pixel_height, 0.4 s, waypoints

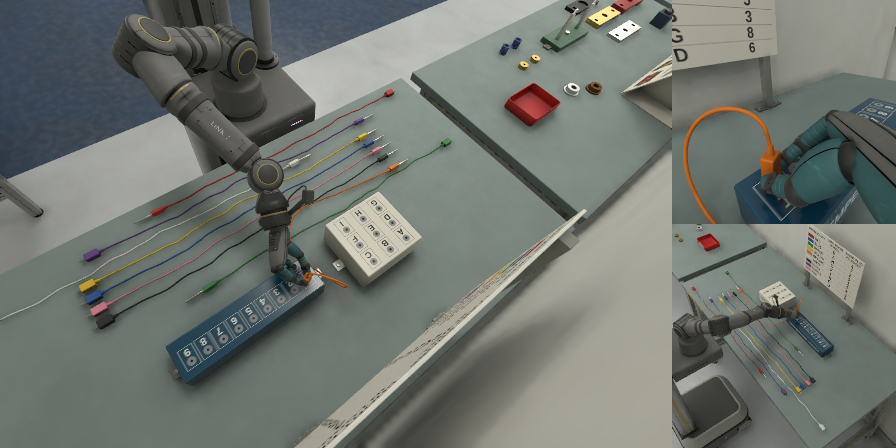R 3 679 247, 65 67 -35, -42 -7 -91, 1, tips 15 30 104, 13 49 106, 5 38 52. Base. Camera 747, 8 87 48, 100 -10 0

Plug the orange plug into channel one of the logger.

R304277062494500499499t499529486i506472485m500500500 B500500500
